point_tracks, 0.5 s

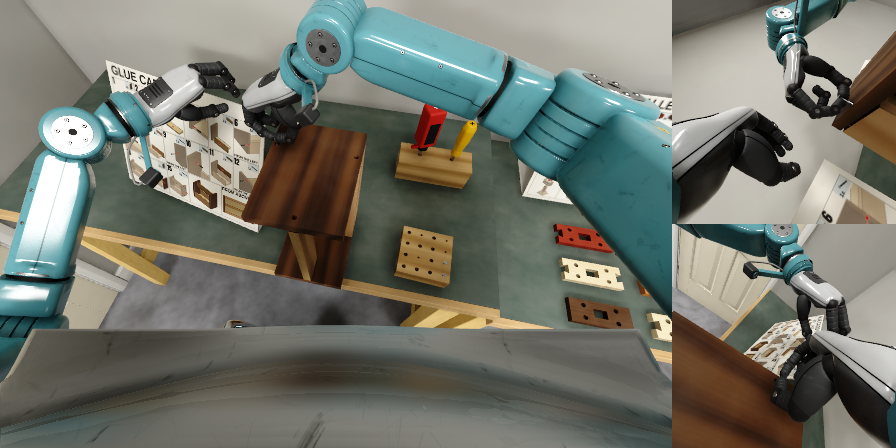R -105 -147 514, 0 47 88, -93 -33 18, 0, tips 18 37 106, 19 53 107, 7 44 68. L -194 -221 516, 42 -25 87, -62 62 48, 21, tips 15 -29 124, 21 -64 126, 4 -65 125. Base. Head 0 62. Camera 1478, 0 -47 -88
0: (259.5, 76.6, 0.408)
1: (280.4, 140.7, 0.512)
2: (270.2, 137.5, 0.515)
3: (0.018, 0.037, 0.106)
4: (0.019, 0.053, 0.107)
5: (0.007, 0.044, 0.068)
10: (161.6, 87.9, 0.412)
11: (220.4, 107.3, 0.526)
12: (230.5, 88.2, 0.507)
13: (0.015, -0.029, 0.124)
14: (0.021, -0.064, 0.126)
15: (0.004, -0.065, 0.125)
base: (0.000, 0.000, 0.000)
head: (0.000, 1.084)

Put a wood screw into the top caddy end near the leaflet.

0: (260.2, 78.7, 0.410)
1: (280.9, 142.1, 0.514)
2: (270.8, 139.0, 0.517)
3: (0.018, 0.038, 0.105)
4: (0.020, 0.051, 0.106)
10: (161.7, 87.9, 0.412)
11: (220.4, 107.4, 0.526)
12: (230.7, 88.1, 0.506)
13: (0.015, -0.028, 0.125)
